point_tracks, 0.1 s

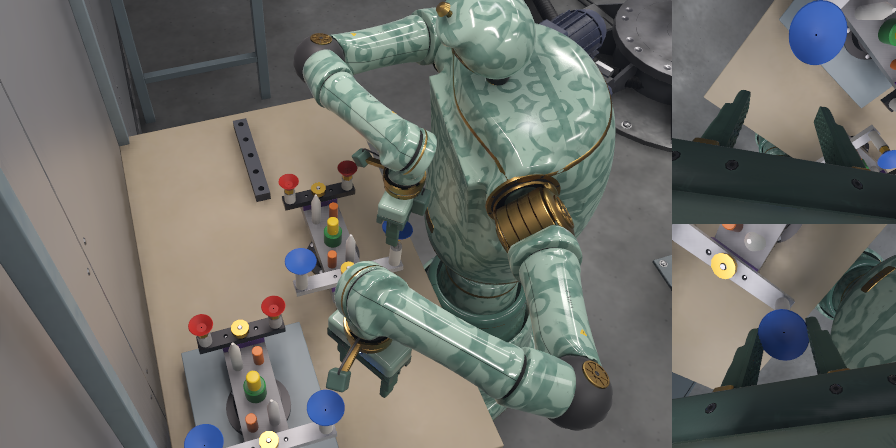R 109 7 1277, -1 59 81, 40 -74 54, 44. L 44 213 1037, 0 59 81, -73 -55 40, 66. Base. Camera 1223, 1 -59 -80
0: (402.2, 184.5, 1.180)
1: (390.1, 240.6, 1.260)
2: (402.9, 214.0, 1.294)
10: (368.7, 331.3, 0.940)
11: (343.3, 351.7, 1.054)
12: (388.2, 389.6, 1.020)
base: (0.000, 0.000, 0.000)

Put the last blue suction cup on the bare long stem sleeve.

0: (403.3, 186.2, 1.178)
1: (391.5, 242.0, 1.258)
2: (403.6, 216.8, 1.291)
10: (368.4, 330.9, 0.940)
11: (343.0, 351.4, 1.055)
12: (387.9, 389.2, 1.020)
